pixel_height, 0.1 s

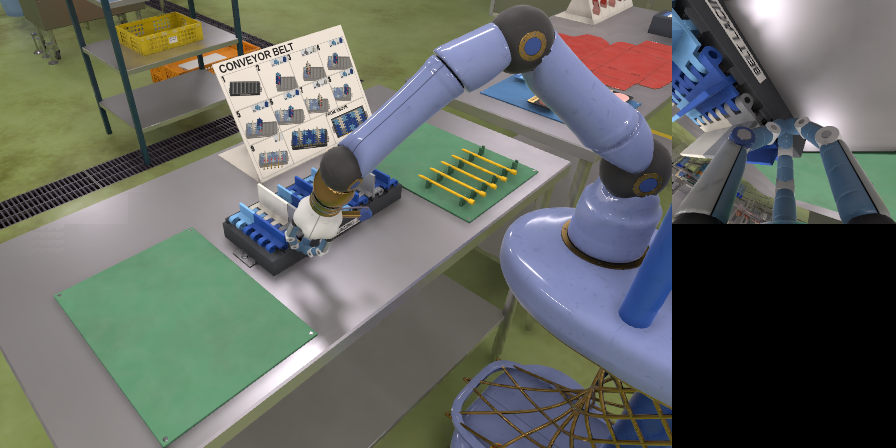R -64 679 785, -29 91 31, -31 21 -93, 0, tips 0 -4 146, 6 4 146, -5 5 146. Base. Camera 725, 0 62 78, 100 0 0

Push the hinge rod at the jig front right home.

R313247050500500500525t500520487i476485481m524484481 B500500500
